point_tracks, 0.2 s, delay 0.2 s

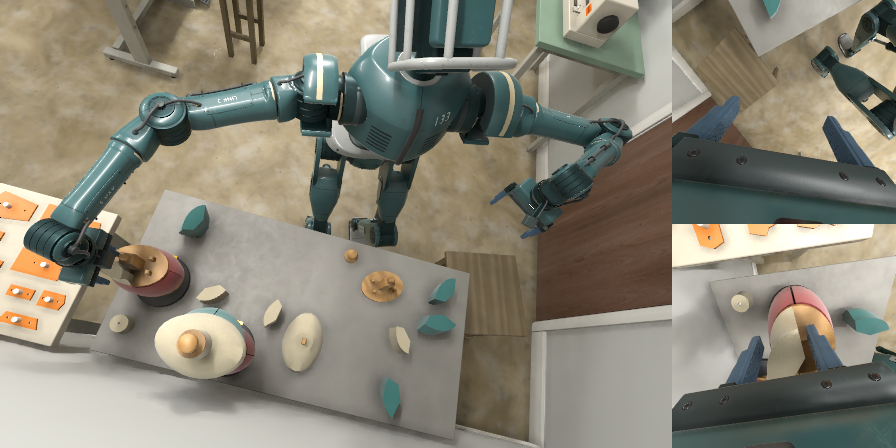R -516 98 801, -15 33 93, 13 -93 35, 55. L 460 -18 932, -15 34 93, -61 -77 19, 106. Base. Camera 1835, 15 -34 -93
0: (79.5, 252.5, 0.689)
1: (101.3, 282.4, 0.787)
2: (113.0, 250.4, 0.814)
10: (540.8, 197.7, 0.820)
11: (493.0, 198.1, 0.944)
12: (526.4, 234.9, 0.920)
base: (0.000, 0.000, 0.000)

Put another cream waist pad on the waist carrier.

0: (66.6, 245.2, 0.643)
1: (90.9, 280.9, 0.739)
2: (105.6, 240.7, 0.770)
